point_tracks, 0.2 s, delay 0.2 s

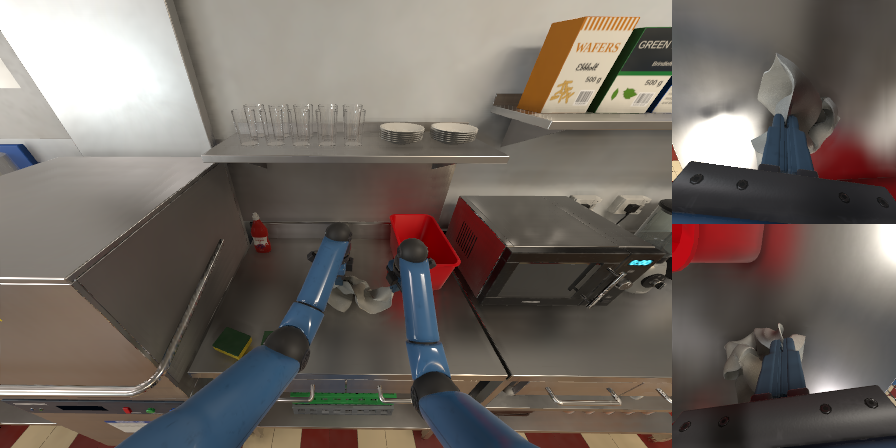R 205 219 775, 0 65 76, 39 70 -59, 2. L 12 202 798, 2 77 64, 16 -63 76, 3. Camera 774, 0 -82 -58
0: (402.4, 269.5, 0.683)
1: (392.5, 283.7, 0.781)
2: (396.0, 289.2, 0.768)
10: (338.0, 257.2, 0.722)
11: (338.8, 277.2, 0.807)
12: (337.8, 282.4, 0.790)

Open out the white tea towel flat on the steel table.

0: (409.3, 263.0, 0.637)
1: (396.9, 271.4, 0.747)
2: (400.2, 277.6, 0.738)
10: (328.2, 237.4, 0.710)
11: (331.3, 258.0, 0.801)
12: (329.2, 263.4, 0.784)
